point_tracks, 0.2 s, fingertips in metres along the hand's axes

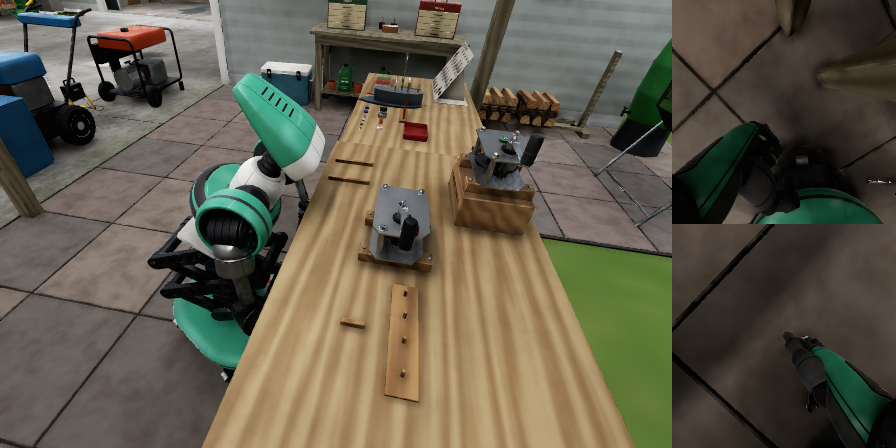R -78 613 1412, 15 7 99, 2 100 -8, 30, tips 55 104 74, 26 141 100, 7 156 98, -17 145 97, -40 123 85. L -169 127 1717, -19 90 -39, -4 -40 -91, 21, tips 17 -22 107, 17 -72 108, 6 -44 74, -10 -40 66, -22 -39 59. Base. Camera 1447, 5 -78 -62
0: (309.8, 380.6, 1.293)
1: (316.1, 363.4, 1.413)
2: (316.3, 375.7, 1.410)
3 thumb: (0.055, 0.104, 0.074)
4 index: (0.026, 0.141, 0.100)
5 middle: (0.007, 0.156, 0.098)
6 ring: (-0.017, 0.145, 0.097)
7 little: (-0.040, 0.123, 0.085)
10: (307.0, 226.7, 1.764)
11: (301.3, 246.7, 1.699)
12: (302.3, 249.4, 1.736)
13 thumb: (0.017, -0.022, 0.107)
14 index: (0.017, -0.072, 0.108)
15 middle: (0.006, -0.044, 0.074)
16 ring: (-0.010, -0.040, 0.066)
17 little: (-0.022, -0.039, 0.059)
base: (0.000, 0.000, 0.000)

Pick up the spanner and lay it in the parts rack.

0: (309.7, 380.7, 1.293)
1: (316.0, 363.7, 1.413)
2: (316.2, 375.5, 1.410)
4 index: (0.026, 0.141, 0.099)
5 middle: (0.003, 0.154, 0.101)
10: (307.0, 226.7, 1.764)
11: (301.2, 246.7, 1.699)
12: (302.3, 249.4, 1.736)
14 index: (0.016, -0.072, 0.108)
17 little: (-0.021, -0.039, 0.059)
